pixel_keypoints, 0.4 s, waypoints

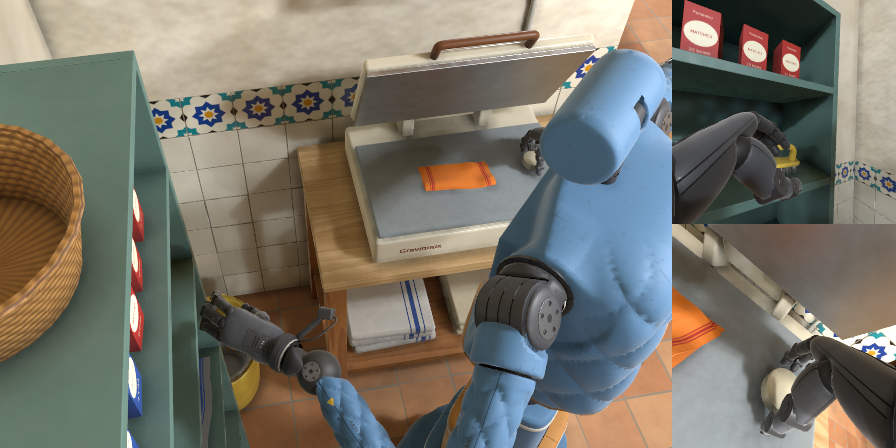R 564 -187 1960, 1 63 77, -17 -76 63, 78, tips 17 -1 124, 28 93 125, 6 94 125, -17 94 121. L -186 145 1220, -40 -25 88, 84 29 46, 43, tips 17 -17 123, 26 -76 125, 6 -76 125, -15 -76 121. Camera 1431, -1 -63 -77

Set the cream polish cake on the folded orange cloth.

R704356500699418502689386499t500504500i500496500m500496500r501494500 L415660500410626499380615501t500501500i500500500m500500500r500500500
